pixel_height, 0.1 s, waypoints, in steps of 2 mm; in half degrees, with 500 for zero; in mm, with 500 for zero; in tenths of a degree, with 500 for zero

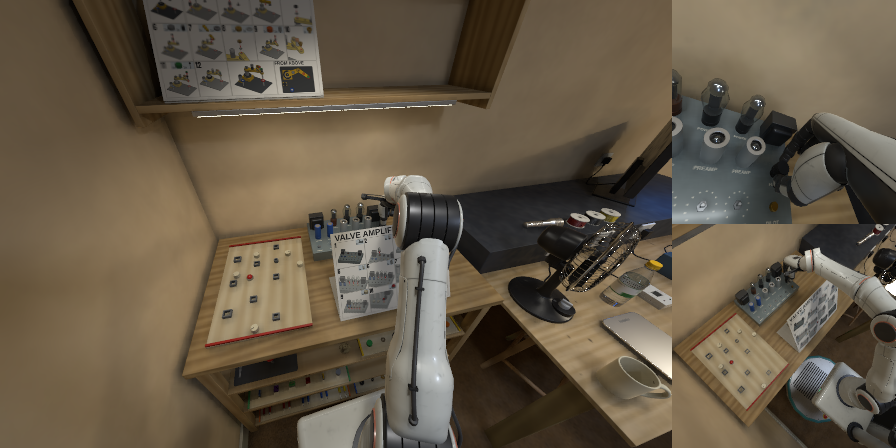R 217 633 829, -1 100 0, 19 0 98, 7, tips 19 51 176, 22 94 178, 9 64 89, -14 61 80, -31 59 73. Base. Camera 1545, 0 61 79, 100 0 0

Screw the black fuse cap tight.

R382223456500507499493t504509498i501489497m500500500r500500500l501500501 B500500500
